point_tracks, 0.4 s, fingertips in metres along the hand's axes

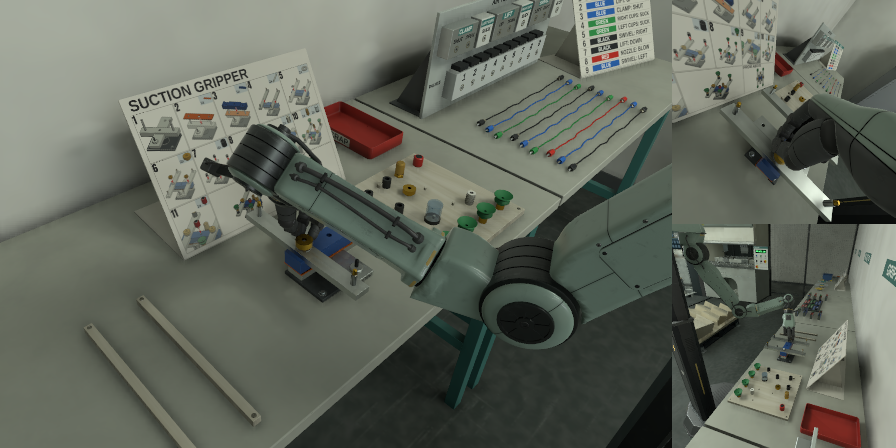R -55 16 878, -6 74 67, 49 -57 66, 0, tips 33 59 142, 30 69 150, 8 72 149, -13 51 67. Base. Camera 669, 6 -78 -62
0: (302.7, 174.9, 0.798)
1: (298.3, 236.3, 0.872)
2: (304.7, 229.3, 0.885)
3 thumb: (0.033, 0.059, 0.142)
4 index: (0.030, 0.069, 0.150)
5 middle: (0.008, 0.072, 0.149)
6 ring: (-0.013, 0.051, 0.067)
base: (0.000, 0.000, 0.000)

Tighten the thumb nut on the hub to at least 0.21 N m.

0: (303.2, 174.6, 0.796)
1: (298.7, 235.8, 0.871)
2: (305.2, 228.8, 0.884)
3 thumb: (0.024, 0.066, 0.139)
4 index: (0.028, 0.055, 0.144)
5 middle: (0.007, 0.058, 0.143)
6 ring: (-0.013, 0.051, 0.068)
